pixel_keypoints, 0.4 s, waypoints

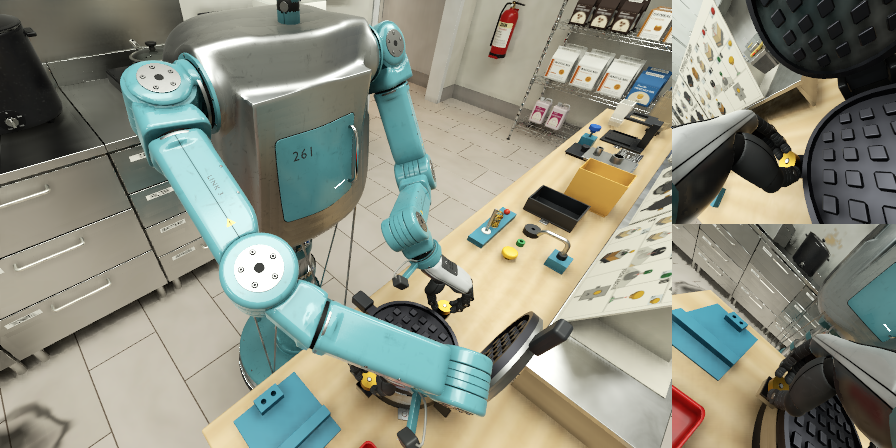R 58 278 600, -8 71 70, -67 -57 49, 19, tips 17 30 123, 22 63 124, 3 65 124. L 232 175 724, 3 75 66, -98 -10 15, 21, tips 16 -29 124, 19 -65 124, 4 -65 124. Base. Camera 1495, 4 -74 -67

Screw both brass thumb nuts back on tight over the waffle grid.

R542685503534738509528719501t503538482i498477490m501488495 L620563501603617501615623496t504461481i501525490m500512496 B500500500
